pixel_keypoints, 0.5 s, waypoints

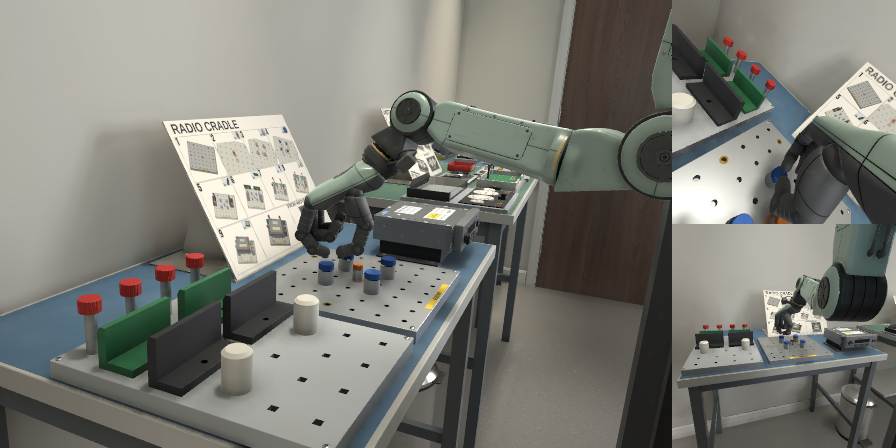R -7 55 893, -4 97 24, -99 -7 13, 1, tips 22 39 129, 25 67 131, 8 53 89, -13 48 80. Base. Camera 1157, 5 -97 -24

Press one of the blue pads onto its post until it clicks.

R493455507495562508485560507t500509500i500496500m500500500r500500500 B500500500
